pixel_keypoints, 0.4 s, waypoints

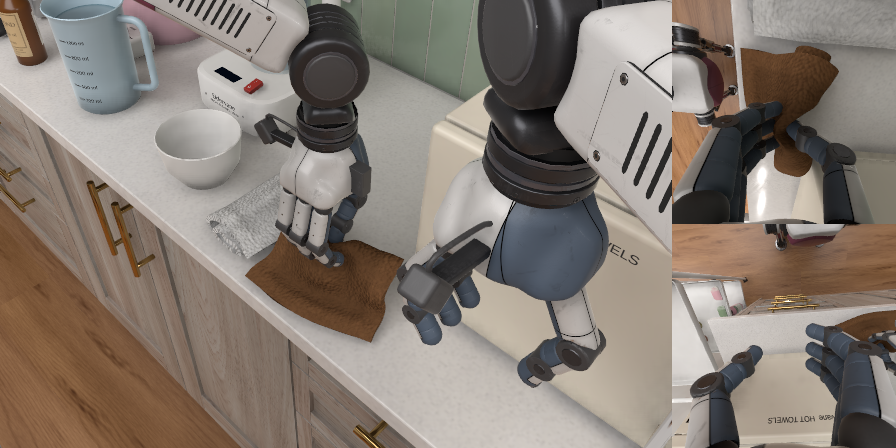R 107 77 442, 0 71 70, -72 -49 50, 50, tips 0 -35 144, 23 33 146, 0 33 146, -23 33 146. L -9 18 730, 0 72 69, 68 -51 53, 9, tips 0 12 144, 23 -11 146, 0 -15 147, -23 -9 146. Camera 1460, 0 -71 -70

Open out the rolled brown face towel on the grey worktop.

R689476499699712497610620502t500500500i500500500m500500500r500500500 L510409553514519544504532551t500492497i500503499m500507497r500501499
